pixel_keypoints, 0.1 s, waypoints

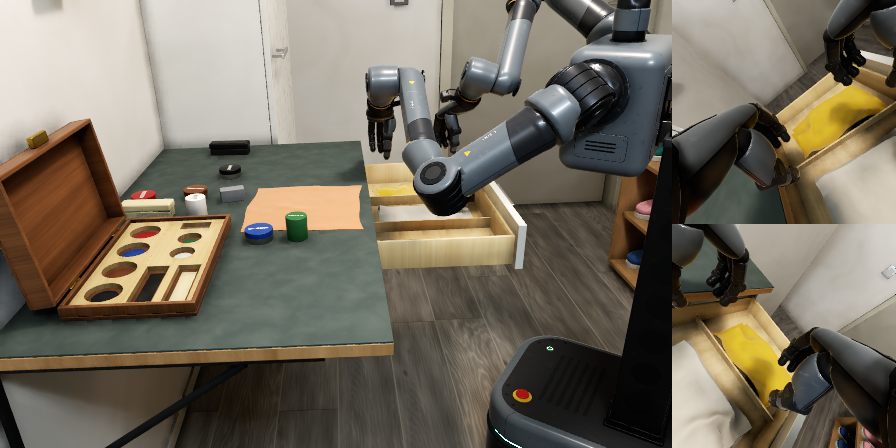R 294 -208 1522, 5 92 39, -35 -35 87, 39, tips 17 19 123, 26 75 124, 6 75 124, -15 75 121. L 130 -192 1500, 4 92 40, 1 40 -92, 39, tips 17 -19 124, 26 -74 125, 6 -75 124, -15 -75 121. Base. Camera 1296, -4 -91 -41

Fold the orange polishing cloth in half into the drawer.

R602301505606372510595365503t500500500i500500500m500500500r500500500 L543310493546382497542375492t500501500i500500500m500500500r500500500 B500500500
